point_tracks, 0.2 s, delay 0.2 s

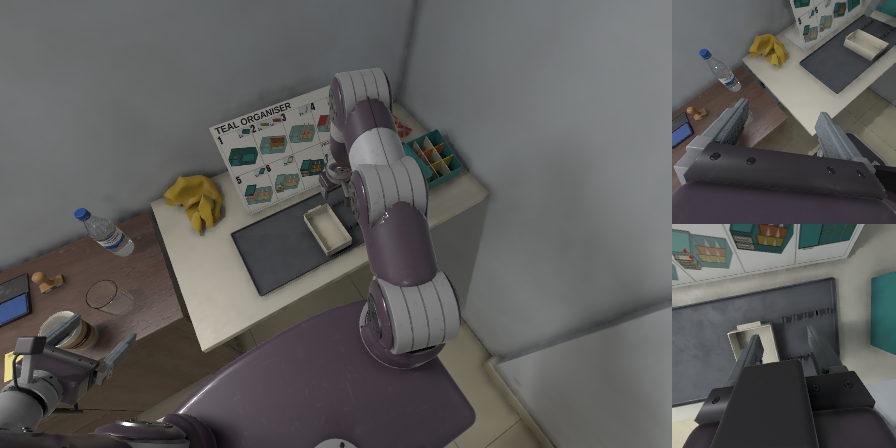R -2 -108 996, -7 24 97, 86 -47 17, 65. L -433 201 600, 4 -35 94, 93 37 10, 94. Base. Head -30 59. Camera 922, 0 -51 -86
0: (337.2, 172.5, 0.880)
1: (322.3, 194.0, 0.989)
2: (346.3, 181.4, 1.004)
10: (43.3, 384.7, 0.487)
11: (130.9, 342.1, 0.605)
12: (69.3, 321.5, 0.594)
base: (0.000, 0.000, 0.000)
head: (-0.524, 1.030)

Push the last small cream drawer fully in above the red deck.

0: (323.8, 175.4, 0.914)
1: (314.6, 199.2, 1.022)
2: (338.0, 186.7, 1.033)
10: (42.8, 384.8, 0.487)
11: (130.5, 342.2, 0.606)
12: (68.9, 321.6, 0.594)
